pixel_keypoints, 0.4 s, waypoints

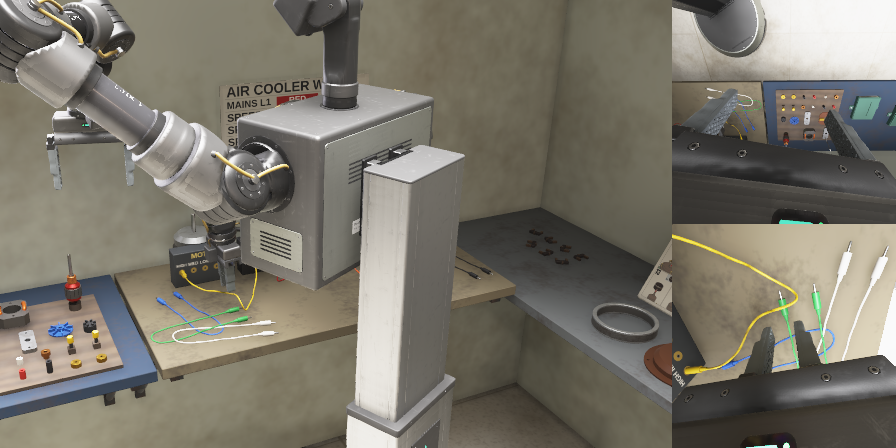R -269 148 1900, 4 90 43, 52 35 -78, 26. L -425 -77 1344, -2 92 39, -97 7 -22, 110. Base. Camera 969, 2 -92 -39

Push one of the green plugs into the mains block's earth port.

R391560516392617515399628516 L252334500
